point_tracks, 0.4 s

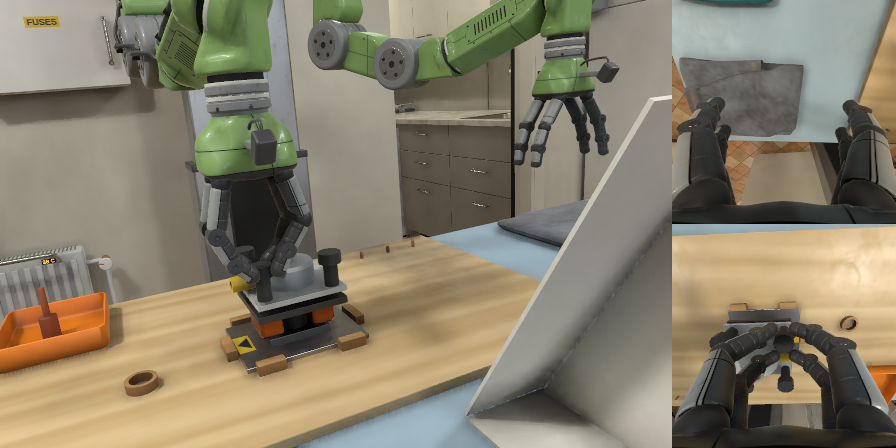R -78 39 512, 9 96 25, -91 18 -36, 11, tips 19 -13 146, 18 13 147, -18 13 146, -18 -13 146. L 375 -119 833, 9 96 25, -91 18 -38, 126, tips 18 74 147, 18 -74 147, -18 -74 147, -18 74 147. Base. Camera 280, -9 -96 -25
0: (243.3, 143.2, 0.481)
1: (273.5, 258.1, 0.517)
2: (244.2, 264.3, 0.506)
3: (0.019, -0.013, 0.146)
4: (0.018, 0.013, 0.147)
5: (-0.018, 0.013, 0.146)
6: (-0.018, -0.013, 0.146)
10: (562.7, 76.6, 0.803)
11: (527.3, 157.3, 0.805)
12: (592.3, 146.0, 0.860)
13: (0.018, 0.074, 0.147)
14: (0.018, -0.074, 0.147)
15: (-0.018, -0.074, 0.147)
16: (-0.018, 0.074, 0.147)
base: (0.000, 0.000, 0.000)

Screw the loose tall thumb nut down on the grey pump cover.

0: (244.8, 150.0, 0.483)
1: (269.8, 262.4, 0.526)
2: (251.2, 272.3, 0.501)
3: (0.019, -0.013, 0.147)
5: (-0.018, 0.013, 0.147)
6: (-0.018, -0.013, 0.147)
